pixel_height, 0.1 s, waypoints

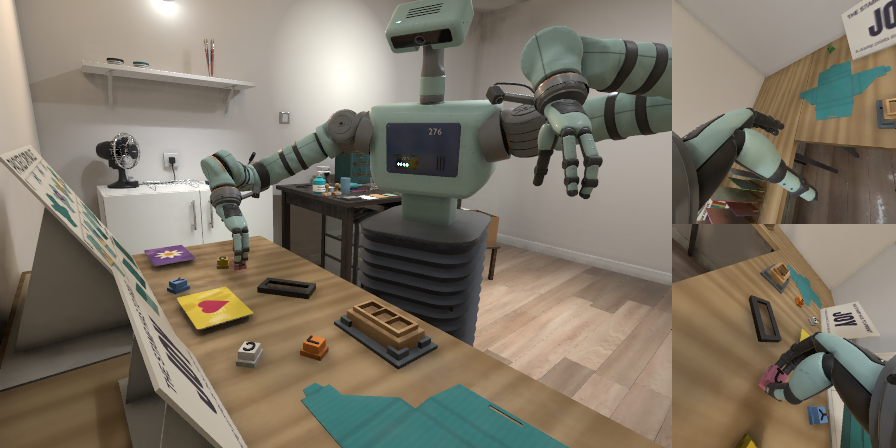R -198 246 690, 0 100 0, 44 0 -90, 21, tips 13 22 104, 18 55 105, 4 55 105. L 299 48 465, 0 100 0, 9 0 100, 81, tips 13 10 103, 18 -89 104, 3 -90 105. Base. Camera 290, 1 24 97, 100 -3 0

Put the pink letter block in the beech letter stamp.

R238254049500501500486t500506499i500496499m500498499 L555183241500501500500 B500500500
